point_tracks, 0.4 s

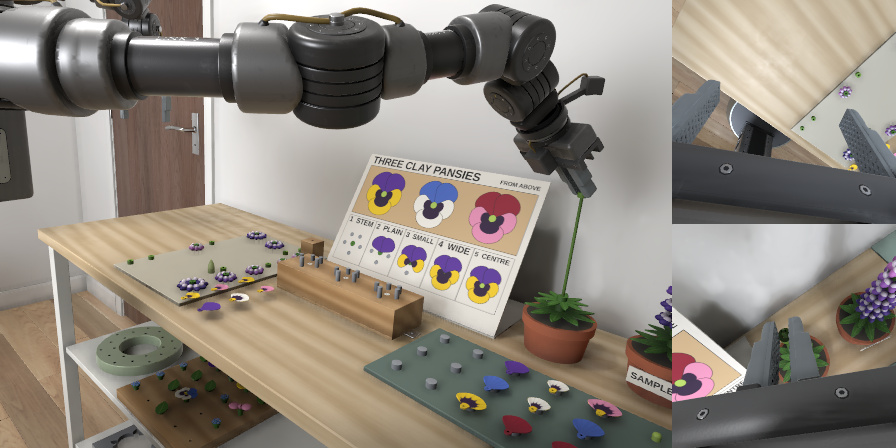R 381 -58 748, 63 62 46, 38 26 -89, 10. L -486 -276 1228, -6 96 26, 96 12 -23, 110. Base. Camera 399, 6 -96 -26
0: (547.5, 130.8, 0.693)
1: (573.0, 184.0, 0.761)
2: (589.4, 187.8, 0.734)
10: (142.1, 65.2, 1.196)
11: (166.7, 116.5, 1.213)
12: (122.1, 112.8, 1.243)
base: (0.000, 0.000, 0.000)

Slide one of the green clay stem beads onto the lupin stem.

0: (536.1, 200.0, 0.720)
1: (562.5, 245.6, 0.786)
2: (576.2, 250.8, 0.763)
10: (142.4, 65.3, 1.196)
11: (167.0, 116.6, 1.213)
12: (122.3, 112.9, 1.243)
